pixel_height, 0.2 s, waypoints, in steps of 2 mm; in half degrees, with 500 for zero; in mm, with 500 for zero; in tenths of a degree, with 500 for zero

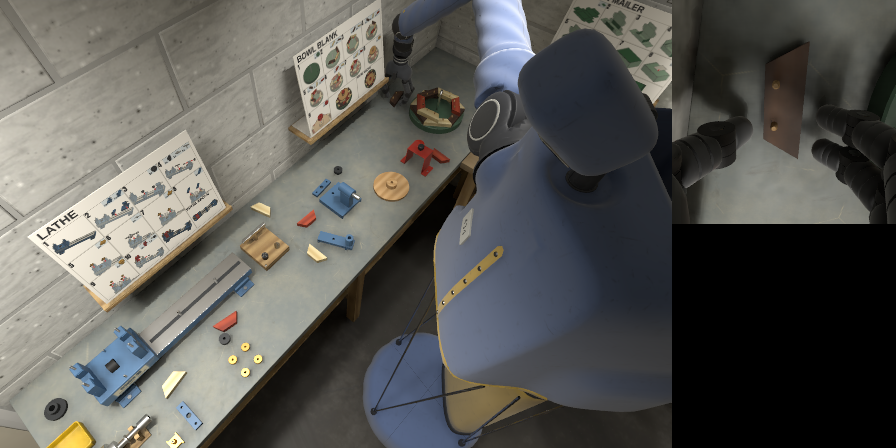R 256 1221 1435, 0 100 0, 88 0 -48, 49, tips 0 -37 177, 15 35 179, -15 35 178. Base. Camera 2106, 0 84 54, 100 0 0

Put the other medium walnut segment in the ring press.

R394097438500500500499t500501500i500500500m500500500 B500500500
